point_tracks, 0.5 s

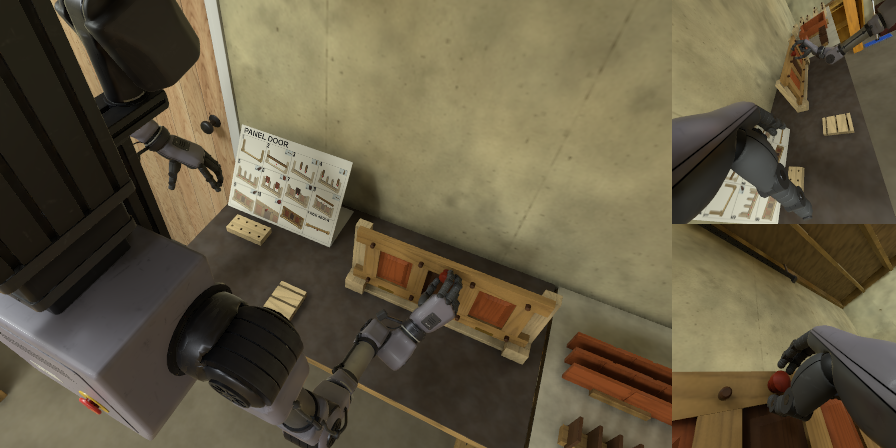R 277 142 1100, 46 -65 61, 52 -36 -77, 40, tips 15 19 124, 23 74 125, 5 74 126, -11 40 66, -27 37 59. L -363 -99 1107, -3 67 75, -100 2 -6, 96, tips 15 12 123, 26 -105 124, 5 -106 125, -16 -106 122, -40 -102 103. Base. Camera 1141, 2 -67 -74
0: (427.9, 314.8, 1.027)
1: (435.0, 281.4, 1.124)
2: (451.7, 275.3, 1.077)
3: (0.015, 0.019, 0.124)
4: (0.023, 0.074, 0.125)
5: (0.005, 0.074, 0.126)
6: (-0.011, 0.040, 0.066)
7: (-0.027, 0.037, 0.059)
10: (183.4, 147.3, 1.018)
11: (171.1, 184.8, 1.104)
12: (217.0, 184.1, 1.111)
13: (0.015, 0.012, 0.123)
14: (0.026, -0.105, 0.124)
15: (0.005, -0.106, 0.125)
16: (-0.016, -0.106, 0.122)
17: (-0.040, -0.102, 0.103)
base: (0.000, 0.000, 0.000)

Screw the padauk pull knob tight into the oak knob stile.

0: (427.7, 314.9, 1.029)
1: (446.4, 286.2, 1.117)
2: (439.4, 270.0, 1.087)
5: (0.005, 0.075, 0.126)
7: (-0.027, 0.037, 0.060)
10: (183.5, 147.3, 1.018)
11: (171.2, 184.9, 1.104)
12: (217.0, 184.1, 1.111)
